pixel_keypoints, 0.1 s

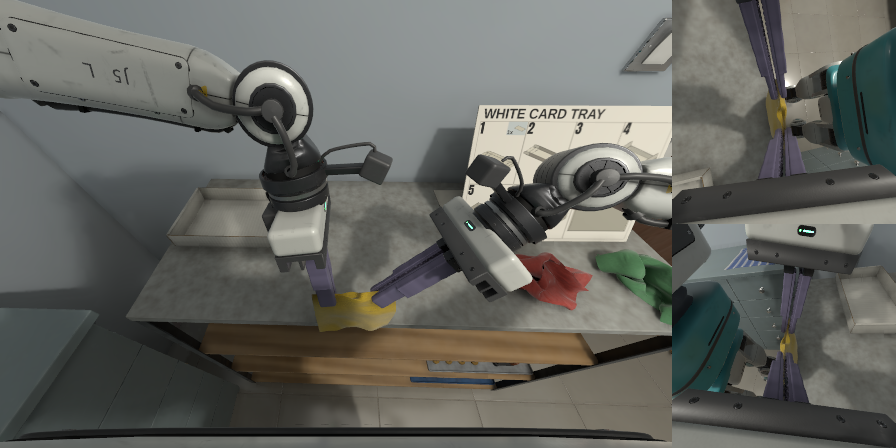R 68 105 342, -70 58 41, 2 -56 83, 3. L -13 106 346, 15 81 56, -2 57 -82, 5. Base. Head 0 49. Camera 1354, 0 -66 -75

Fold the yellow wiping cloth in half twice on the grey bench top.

R619563489546635491544618481 L473533496490635494491618484 B500500500 E501500
